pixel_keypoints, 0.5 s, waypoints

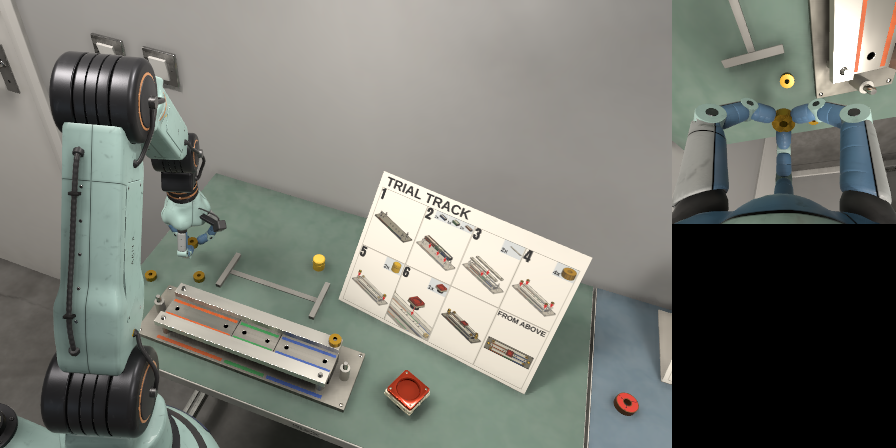R -304 46 1208, -6 70 72, -89 28 -35, 19, tips 0 -19 132, 15 8 132, -15 8 132. Base. Camera 1011, 6 -70 -71

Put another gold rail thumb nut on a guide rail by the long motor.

R342499468354554470345564470t500504498i495497497m505497497
